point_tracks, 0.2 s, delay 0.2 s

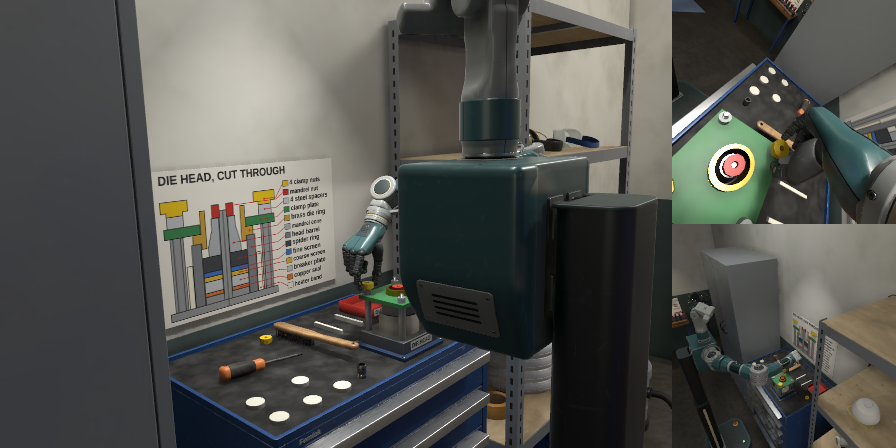R 73 137 1262, 4 99 16, -69 14 -71, 23, tips 15 20 124, 15 73 125, 6 43 74, -10 40 66, -22 40 59. Base. Camera 496, -4 -99 -16
0: (364.8, 231.0, 1.242)
1: (372.1, 279.7, 1.278)
2: (360.1, 283.8, 1.247)
3: (0.015, 0.020, 0.124)
4: (0.015, 0.073, 0.125)
5: (0.006, 0.043, 0.074)
6: (-0.010, 0.040, 0.066)
7: (-0.022, 0.040, 0.059)
base: (0.000, 0.000, 0.000)

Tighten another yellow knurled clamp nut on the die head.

0: (364.5, 230.7, 1.242)
1: (364.6, 279.0, 1.283)
2: (367.5, 284.0, 1.240)
5: (0.006, 0.044, 0.074)
6: (-0.010, 0.040, 0.065)
7: (-0.021, 0.040, 0.059)
